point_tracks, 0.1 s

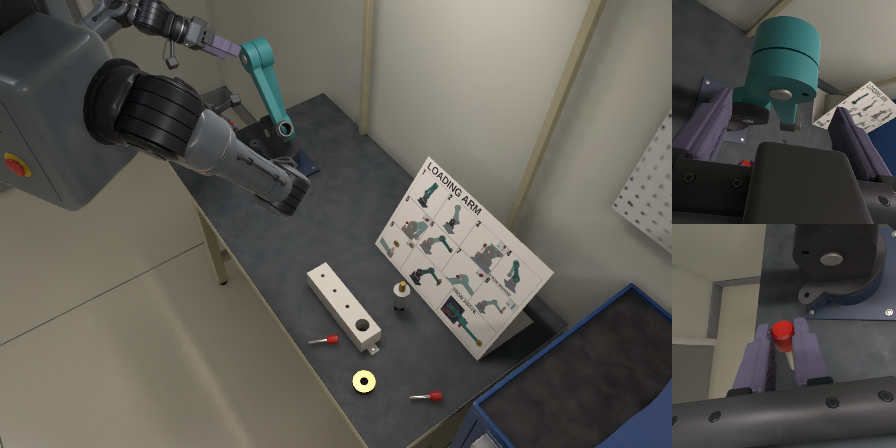R -294 -270 1531, 20 -9 98, 72 69 -9, 20. L -281 -452 1460, 83 25 50, 47 19 -86, 94. Base. Camera 1264, 0 -62 -79
0: (210.0, 120.9, 1.414)
1: (223.2, 120.0, 1.533)
2: (233.4, 130.0, 1.529)
10: (184.1, 31.8, 1.399)
11: (234.9, 49.4, 1.411)
12: (221.8, 52.6, 1.509)
base: (0.000, 0.000, 0.000)

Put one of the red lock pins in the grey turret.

0: (207.6, 119.8, 1.420)
1: (225.5, 117.7, 1.535)
2: (231.1, 121.9, 1.533)
10: (185.1, 28.1, 1.398)
11: (235.9, 46.7, 1.413)
12: (222.1, 48.9, 1.509)
